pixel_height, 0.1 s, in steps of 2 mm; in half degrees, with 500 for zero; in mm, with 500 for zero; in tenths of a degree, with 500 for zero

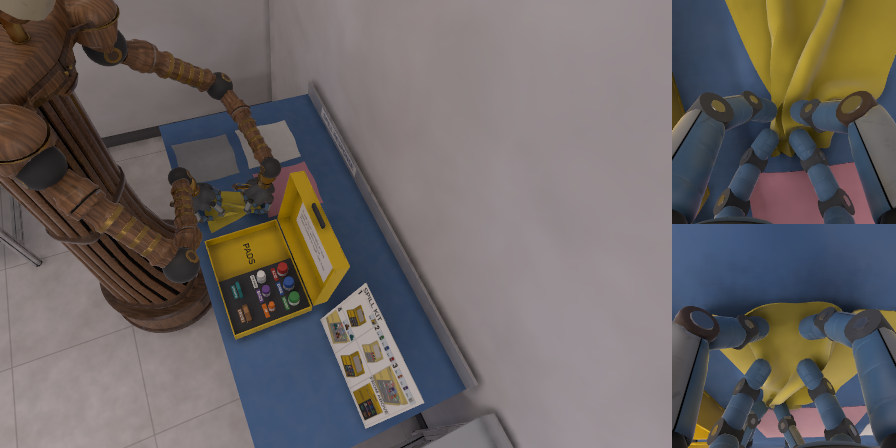R -358 1546 915, 29 95 9, 43 -22 88, 46, tips 0 -33 179, 33 0 179, 0 33 179, -33 0 179. L -195 1544 943, -30 95 -7, -82 -22 53, 24, tips 0 22 178, 23 0 178, 0 -21 178, -21 0 178. Base. Camera 2392, 10 86 49, 99 -11 0

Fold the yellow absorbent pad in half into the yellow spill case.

R213210422500500500507t500494502i503499501m500500500r500500500 L252206424t500500500i500500500m500500500r500500500 B500500500
